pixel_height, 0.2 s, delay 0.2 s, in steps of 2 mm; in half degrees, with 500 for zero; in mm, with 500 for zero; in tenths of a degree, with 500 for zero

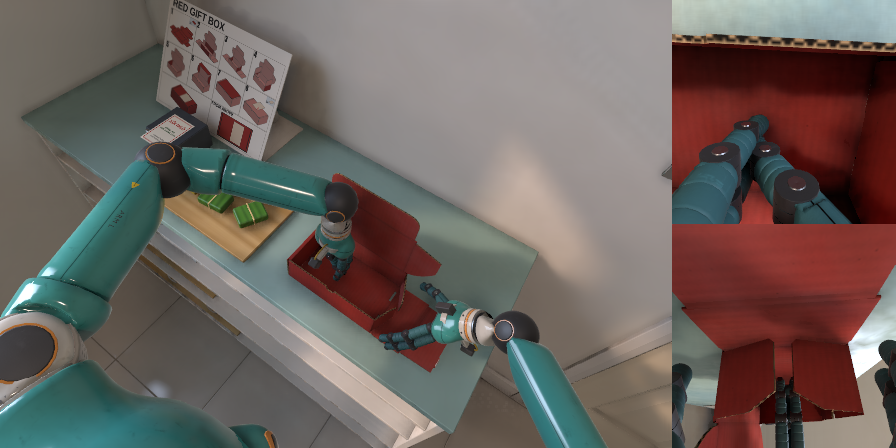R 201 781 314, -56 72 41, -60 0 -80, 126, tips 0 -78 144, 12 77 145, -12 77 145. L 44 796 431, 2 100 -1, -80 2 59, 0, tips 0 -22 143, 12 -20 157, -12 -23 157. Base. Camera 1645, 5 82 56, 100 -7 0

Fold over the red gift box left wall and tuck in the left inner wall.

R407312432t500503501i500497501m500497501 L330266419501500502500t500485490i500511498m500508499 B500500500
